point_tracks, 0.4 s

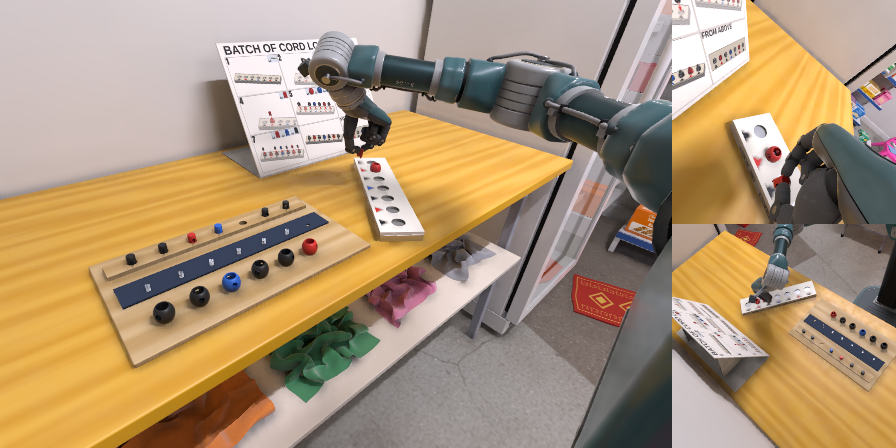R 55 -152 791, -4 85 53, 76 -32 57, 1, tips 17 34 106, 19 56 108, 7 45 62, -10 42 56, -22 42 51. Base. Camera 367, 4 -84 -53
0: (365.3, 96.4, 0.727)
1: (356.8, 154.2, 0.785)
2: (363.9, 152.2, 0.797)
3: (0.017, 0.034, 0.106)
4: (0.019, 0.056, 0.108)
5: (0.007, 0.045, 0.062)
6: (-0.010, 0.042, 0.056)
7: (-0.022, 0.042, 0.051)
base: (0.000, 0.000, 0.000)

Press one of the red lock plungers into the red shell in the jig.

0: (381.4, 93.6, 0.757)
1: (371.6, 149.1, 0.817)
2: (379.0, 147.9, 0.826)
3: (0.017, 0.040, 0.104)
4: (0.019, 0.051, 0.105)
5: (0.007, 0.044, 0.063)
6: (-0.010, 0.042, 0.057)
7: (-0.021, 0.041, 0.051)
